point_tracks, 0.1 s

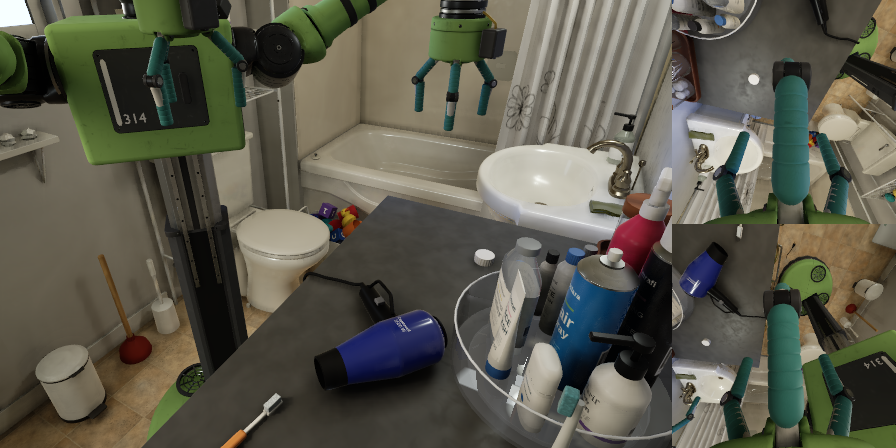R -177 -142 527, 1 86 52, -96 15 -23, 102. L 179 -167 669, 1 86 52, -96 15 -23, 102. Camera 515, -1 -86 -52
0: (173.2, 1.8, 0.465)
1: (242.7, 105.6, 0.541)
2: (141.4, 114.3, 0.514)
10: (458.5, 35.5, 0.607)
11: (412.6, 121.3, 0.655)
12: (482.0, 114.0, 0.682)

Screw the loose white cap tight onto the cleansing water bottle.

10: (458.5, 35.5, 0.607)
11: (413.8, 121.2, 0.655)
12: (480.9, 114.1, 0.682)
